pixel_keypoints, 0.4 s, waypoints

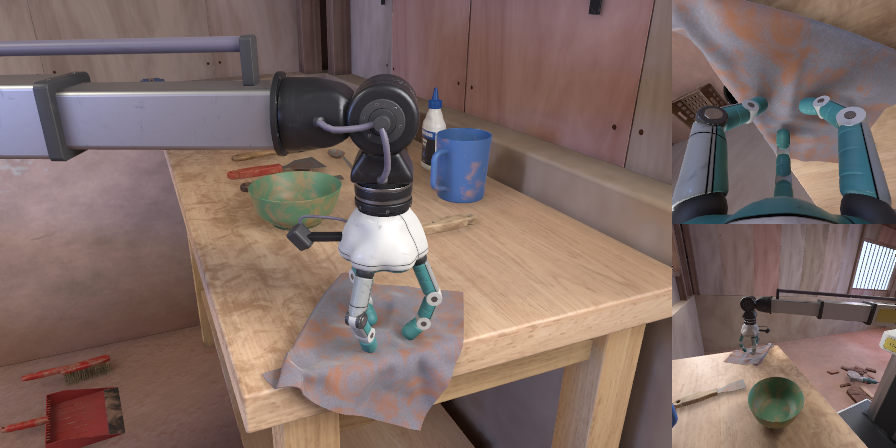R 54 119 642, 3 92 39, 54 -34 77, 43, tips 0 -30 147, 24 14 146, -27 14 146. Camera 378, -3 -92 -39

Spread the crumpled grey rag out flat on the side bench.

R505492557500650546515607559t500500500i501500501m501501501
